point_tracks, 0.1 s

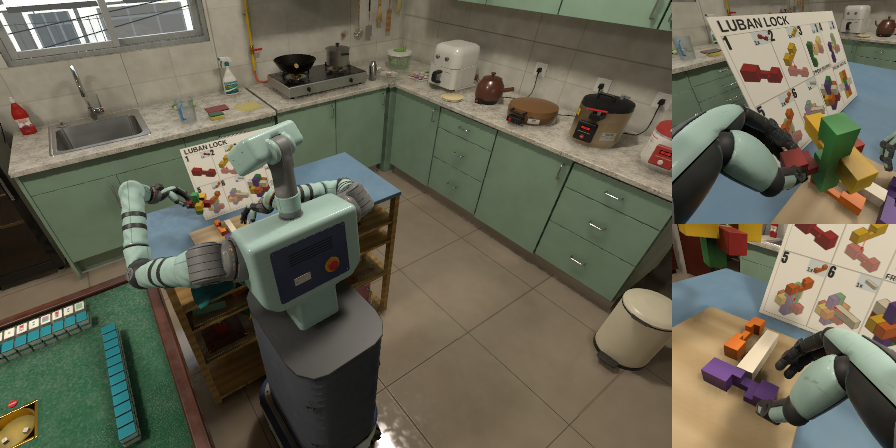R -350 2 1414, -44 85 30, -54 -52 67, 36, tips 13 15 104, 18 64 105, 3 64 105. L -550 -78 1358, 69 53 49, 9 62 -78, 16, tips 14 -24 104, 20 -51 105, 4 -52 105. Base. Camera 927, -1 -78 -62
0: (256.4, 196.8, 1.378)
1: (247.6, 227.4, 1.396)
2: (242.2, 219.9, 1.433)
3: (0.013, 0.015, 0.104)
4: (0.018, 0.064, 0.105)
5: (0.003, 0.064, 0.105)
10: (157.6, 183.2, 1.298)
11: (186.4, 204.7, 1.344)
12: (188.6, 199.3, 1.371)
13: (0.014, -0.024, 0.104)
14: (0.020, -0.051, 0.105)
15: (0.004, -0.052, 0.105)
base: (0.000, 0.000, 0.000)

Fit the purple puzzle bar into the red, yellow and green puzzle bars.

0: (255.6, 200.6, 1.386)
1: (247.0, 231.1, 1.403)
2: (241.4, 223.3, 1.441)
3: (0.013, 0.014, 0.104)
5: (0.003, 0.065, 0.105)
10: (157.5, 183.2, 1.298)
11: (186.8, 203.6, 1.349)
12: (188.1, 200.4, 1.366)
13: (0.019, -0.056, 0.089)
14: (0.016, -0.029, 0.094)
15: (0.004, -0.042, 0.100)
